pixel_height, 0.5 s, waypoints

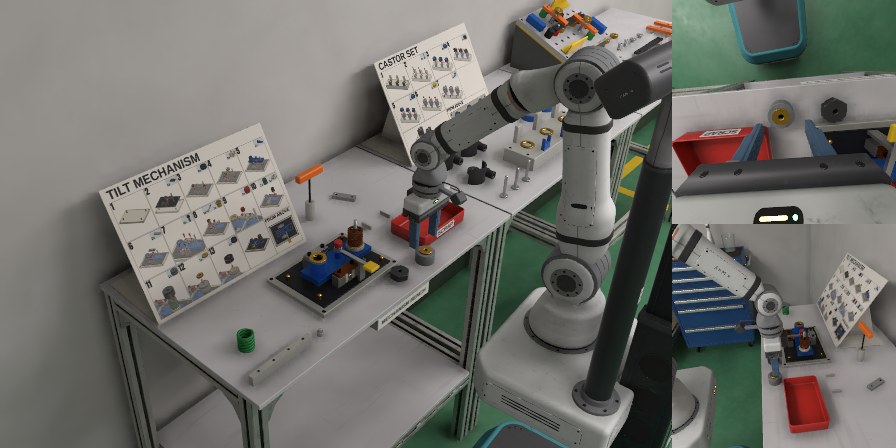R 198 1013 1415, -1 100 0, -68 0 -73, 59. Camera 1081, 0 57 82, 100 0 0

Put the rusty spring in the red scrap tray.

R367203156500500500497
